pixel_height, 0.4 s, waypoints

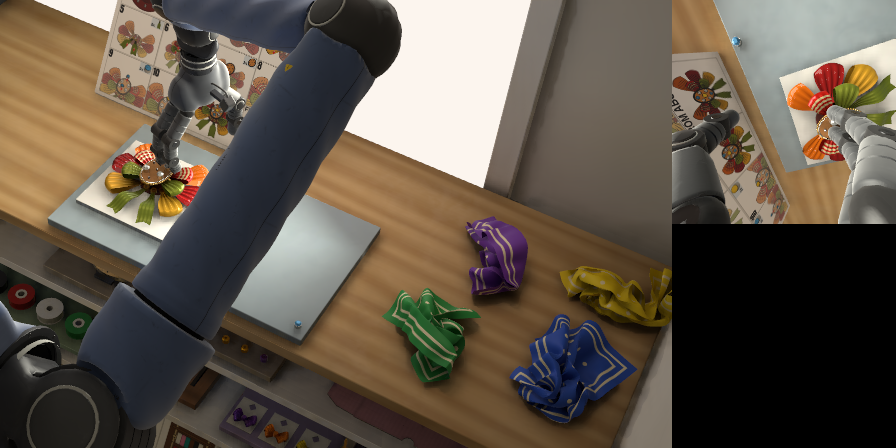R -130 1330 1422, 2 100 2, -76 2 -65, 120, tips 0 -72 177, 15 67 178, -15 74 178. Camera 1416, 6 73 68, 100 -8 0

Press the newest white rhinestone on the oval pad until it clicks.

R201140088500500500501t500500500i500500500m500502500
